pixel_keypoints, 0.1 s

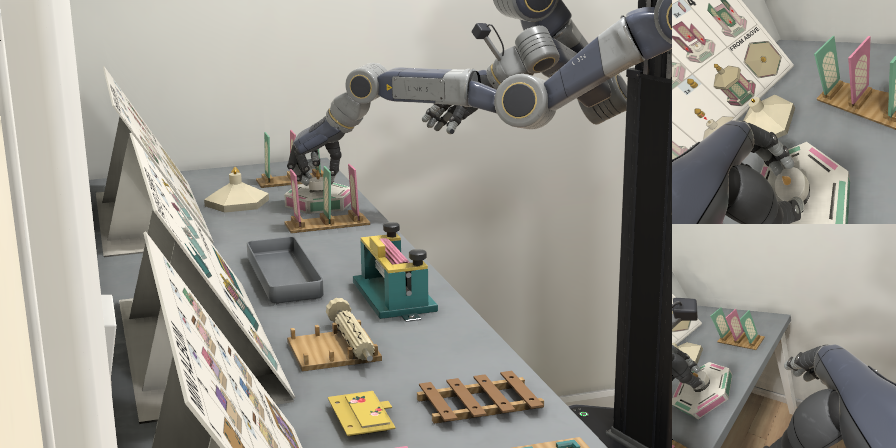R 202 -196 2177, -61 79 2, -29 -24 93, 96, tips 15 -12 123, 21 106 124, 4 106 125, -13 107 122, -28 104 102. L -36 -92 2192, 6 87 49, 98 4 -20, 30, tips 15 -23 124, 23 -68 125, 6 -68 125, -10 -43 56, -22 -42 51. Base. Camera 630, -4 -95 -30

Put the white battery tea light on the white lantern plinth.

R640276500 L477345500490429501472429499t501486497i499507498m500507498r500500500l500500500 B500500500
